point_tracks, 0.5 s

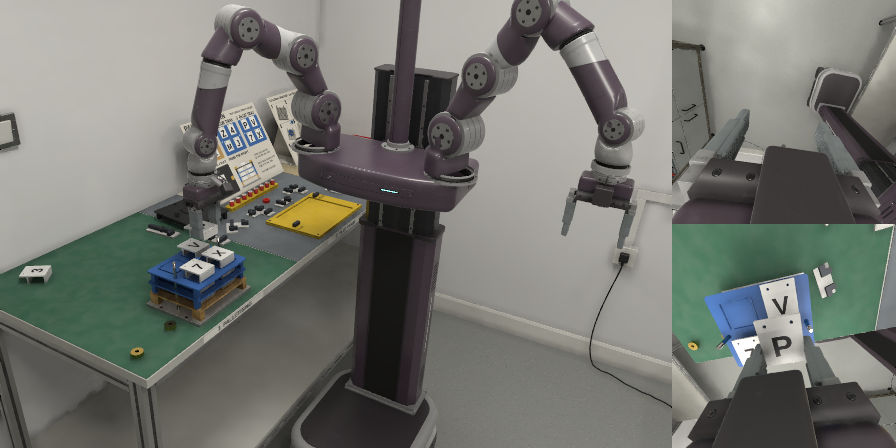R -323 11 1418, -4 90 43, 50 -36 79, 52. L 519 21 1153, -4 90 43, -88 -24 42, 94. Base. Camera 817, 4 -90 -43
0: (202.2, 182.6, 1.366)
1: (195.2, 233.0, 1.390)
2: (214.8, 222.3, 1.447)
10: (606.6, 177.8, 1.101)
11: (562.5, 226.6, 1.177)
12: (622.6, 240.5, 1.129)
base: (0.000, 0.000, 0.000)

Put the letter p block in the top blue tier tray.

0: (172.2, 194.2, 1.331)
1: (166.8, 244.8, 1.358)
2: (185.2, 235.1, 1.407)
10: (606.3, 177.8, 1.101)
11: (562.3, 226.6, 1.176)
12: (622.4, 240.5, 1.129)
